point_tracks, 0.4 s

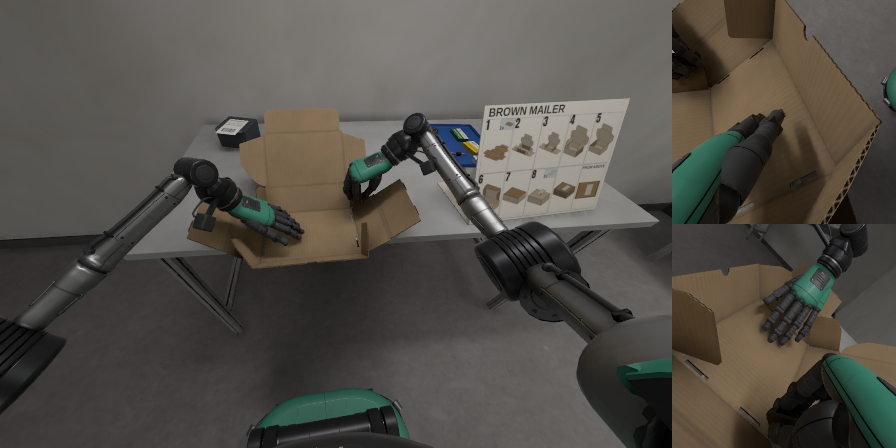R 59 -66 614, -17 64 75, -96 8 -28, 0, tips 15 38 124, 23 50 126, 4 52 124, -13 52 122, -28 51 110. L -194 45 567, -23 67 71, -94 4 -34, 30, tips 55 -104 74, 27 -143 97, 4 -154 101, -17 -144 98, -40 -122 85. Base. Head -8 40. Camera 1271, 2 -66 -75
0: (368.6, 162.0, 0.524)
1: (359.8, 198.9, 0.617)
2: (353.0, 199.3, 0.611)
3: (0.015, 0.038, 0.124)
4: (0.023, 0.050, 0.126)
5: (0.004, 0.052, 0.124)
6: (-0.013, 0.052, 0.122)
7: (-0.028, 0.051, 0.110)
10: (257.5, 206.4, 0.482)
11: (247.9, 241.3, 0.559)
12: (268.6, 240.0, 0.575)
13: (0.055, -0.104, 0.074)
14: (0.027, -0.143, 0.097)
15: (0.004, -0.154, 0.101)
16: (-0.017, -0.144, 0.098)
17: (-0.040, -0.122, 0.085)
base: (0.000, 0.000, 0.000)
head: (-0.134, 0.700)

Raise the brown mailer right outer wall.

0: (362.1, 167.4, 0.526)
1: (358.9, 204.7, 0.615)
2: (351.9, 205.3, 0.612)
3: (0.019, 0.068, 0.110)
4: (0.019, 0.033, 0.118)
5: (0.004, 0.047, 0.121)
6: (-0.012, 0.048, 0.120)
7: (-0.027, 0.047, 0.108)
10: (258.0, 206.7, 0.484)
11: (248.0, 241.6, 0.559)
12: (268.4, 240.5, 0.576)
14: (0.027, -0.144, 0.097)
15: (0.005, -0.152, 0.103)
16: (-0.018, -0.144, 0.098)
17: (-0.040, -0.123, 0.085)
